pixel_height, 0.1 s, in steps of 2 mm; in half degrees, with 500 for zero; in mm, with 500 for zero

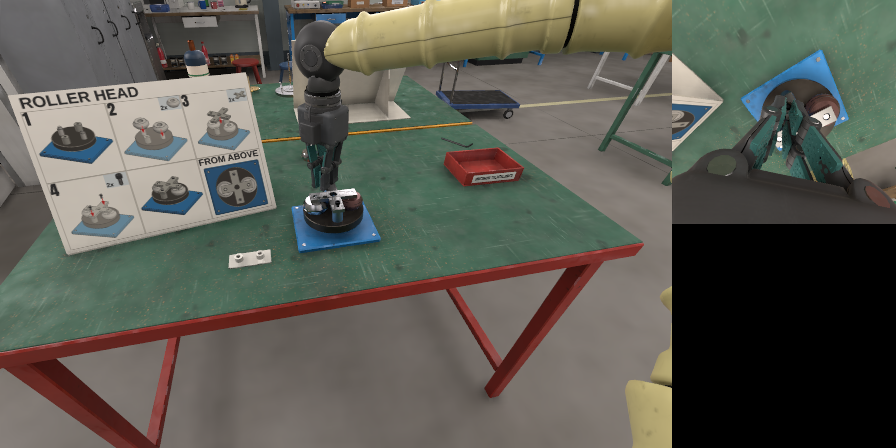R -23 338 562, 0 100 1, 82 0 -57, 8. Camera 1264, 0 64 77, 100 0 0

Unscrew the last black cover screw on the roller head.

R327177462499447500492
